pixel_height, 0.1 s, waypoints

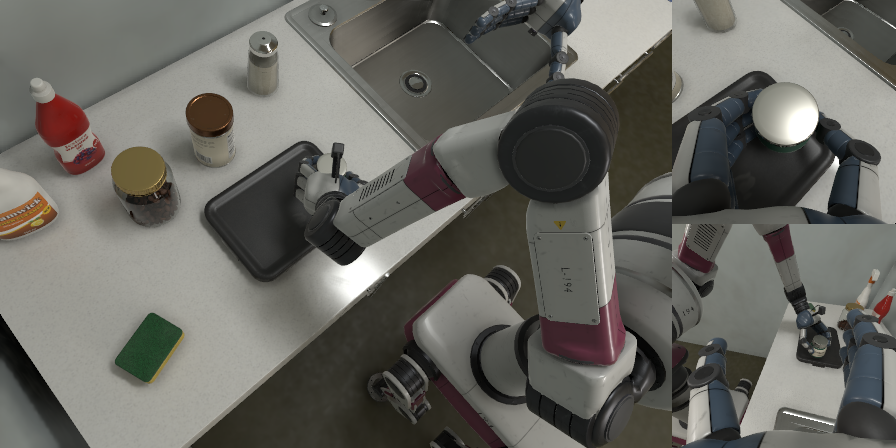R 362 554 535, -60 18 -78, -80 -12 59, 126, tips 0 -75 145, 23 74 147, 0 74 147, -23 74 147. L 104 790 436, 3 66 75, 100 2 -6, 56, tips 0 38 145, 23 -26 145, 0 -36 147, -23 -34 147. Camera 863, 13 91 39, 99 -15 0

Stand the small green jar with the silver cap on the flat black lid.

R514056309 L327178061499500499486t500499500i500501500m500501500r500501500
